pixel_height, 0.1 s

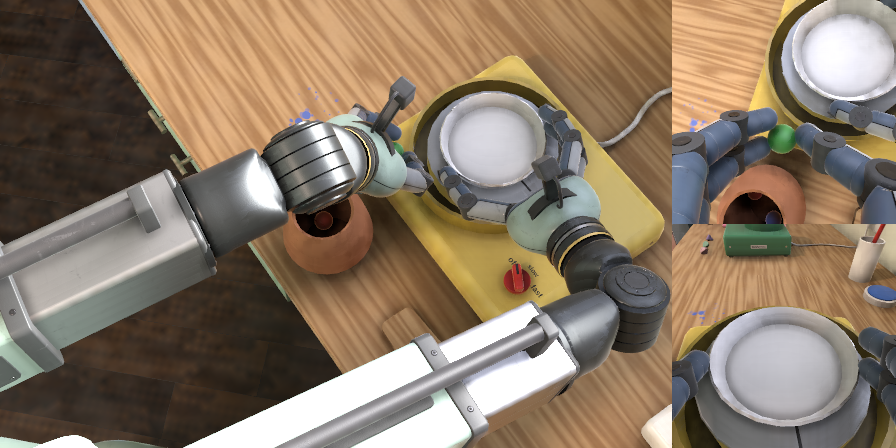R 87 996 509, -38 38 85, 89 -9 44, 103, tips 0 -61 145, 12 59 147, -12 60 146. L -23 957 494, 26 84 48, 74 15 -66, 14, tips 0 16 145, 12 -13 145, -12 -16 147. Camera 1110, -8 91 40, 100 9 0

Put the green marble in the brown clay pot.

R501150114500500500498t500500501i500500500m500499501 L346178143509495495486t500497499i500500501m500503499
